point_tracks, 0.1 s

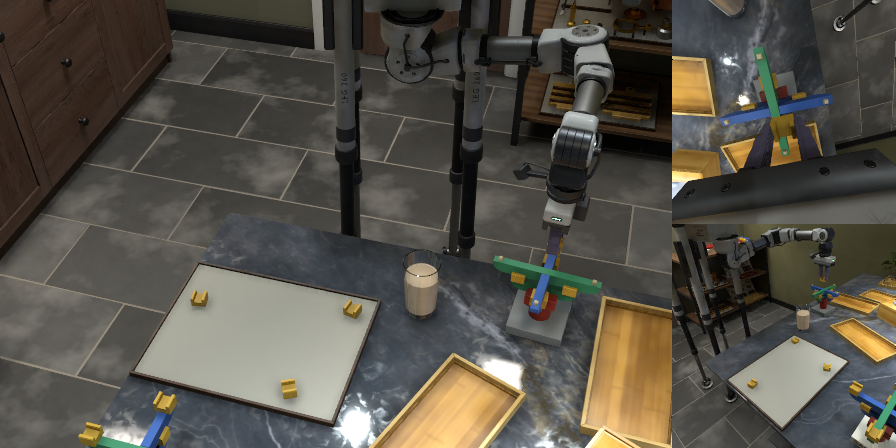R 411 33 1635, 3 73 68, 38 -64 67, 30. Base. Camera 1358, -4 -74 -68
0: (563.5, 192.3, 1.554)
1: (551.5, 249.4, 1.619)
2: (557.0, 232.1, 1.652)
base: (0.000, 0.000, 0.000)

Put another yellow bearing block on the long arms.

0: (591.3, 204.2, 1.534)
1: (578.9, 259.8, 1.603)
2: (583.1, 245.6, 1.629)
